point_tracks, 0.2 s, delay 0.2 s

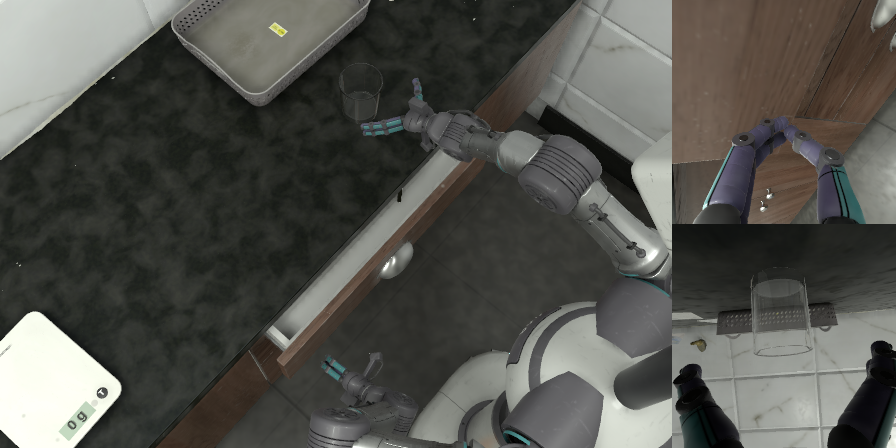R 91 -213 1230, -68 -43 60, -68 68 -28, 83, tips 0 -68 83, 8 67 85, -8 67 85. L -14 255 1273, -67 -39 63, 49 41 77, 0, tips 0 6 96, 8 -2 97, -8 -2 97. Camera 1273, -2 -39 -92
0: (438.0, 126.4, 1.158)
1: (405.1, 84.9, 1.244)
2: (367.0, 121.7, 1.216)
3: (0.000, -0.068, 0.083)
4: (0.008, 0.067, 0.085)
5: (-0.008, 0.067, 0.085)
10: (373.1, 397.1, 1.197)
11: (329.9, 362.8, 1.280)
12: (324.4, 360.0, 1.265)
13: (0.000, 0.006, 0.096)
14: (0.008, -0.002, 0.097)
15: (-0.008, -0.002, 0.097)

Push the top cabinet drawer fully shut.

0: (417.8, 116.0, 1.189)
1: (387.1, 76.2, 1.275)
2: (349.5, 111.9, 1.247)
3: (0.000, -0.055, 0.093)
4: (0.008, 0.056, 0.093)
5: (-0.008, 0.056, 0.093)
10: (372.9, 397.4, 1.197)
11: (329.8, 362.8, 1.281)
12: (324.4, 360.0, 1.265)
13: (0.000, -0.024, 0.067)
14: (0.008, 0.025, 0.075)
15: (-0.008, 0.025, 0.075)
